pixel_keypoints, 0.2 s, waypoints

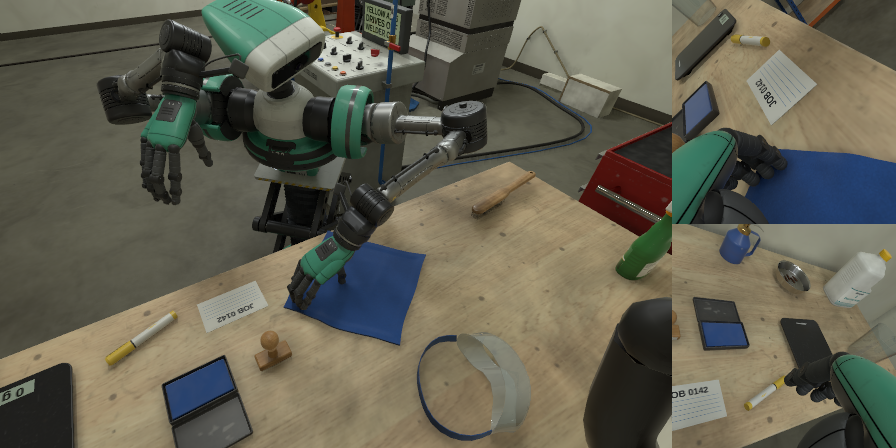R -259 -82 652, 1 75 67, -27 64 -72, 96, tips 15 -12 123, 21 106 124, 4 106 125, -13 107 122, -28 104 102. L -34 131 765, 2 75 67, 92 -28 29, 84, tips 15 2 124, 21 -96 125, 4 -97 125, -12 -97 122, -28 -97 106. Camera 624, -1 -75 -67

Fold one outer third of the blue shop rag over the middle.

R340345503376412503341467503i500499501r500498500l500499501 L483534494509580497461607494t500500500i500500500m501499500r500503500l500503501
